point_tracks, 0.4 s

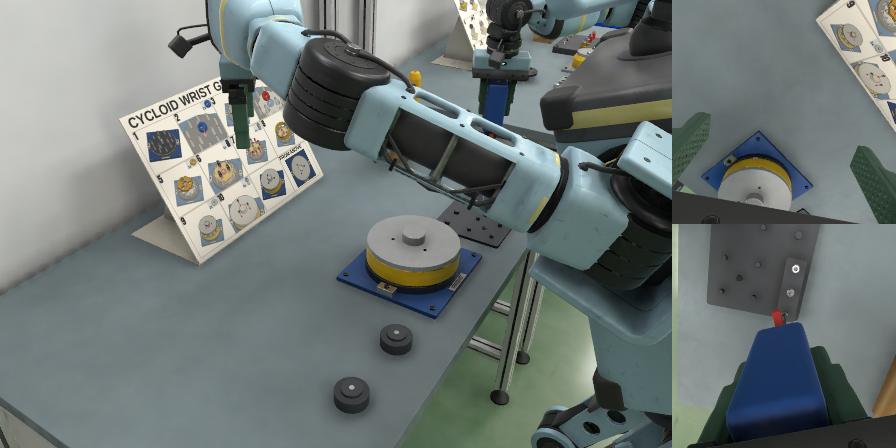R 340 -248 1298, 1 84 55, -99 -8 13, 42. L -144 -158 957, 1 84 55, -7 -55 84, 110. Base. Camera 688, 0 -84 -54
0: (501.2, 52.4, 1.232)
1: (507.8, 108.4, 1.294)
2: (478.4, 106.9, 1.302)
10: (237.1, 48.2, 0.891)
11: (246.6, 107.7, 1.011)
12: (241.7, 141.1, 0.903)
base: (0.000, 0.000, 0.000)

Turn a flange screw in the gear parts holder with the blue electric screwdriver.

0: (501.0, 51.4, 1.230)
1: (505.2, 107.4, 1.293)
2: (480.6, 106.1, 1.299)
10: (237.1, 48.2, 0.892)
11: (246.5, 107.8, 1.011)
12: (241.6, 141.1, 0.903)
